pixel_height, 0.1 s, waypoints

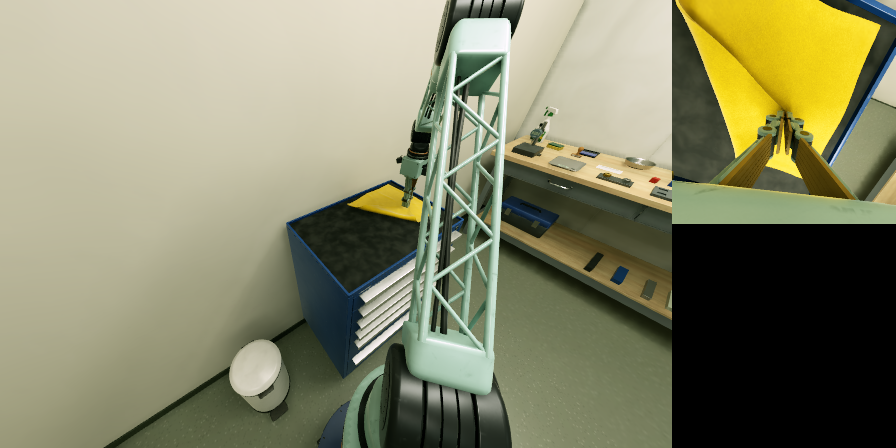R 346 628 912, 0 100 0, 66 0 75, 2. Base. Camera 877, 0 64 77, 100 0 0

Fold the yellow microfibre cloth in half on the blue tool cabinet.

R406199261500500500498
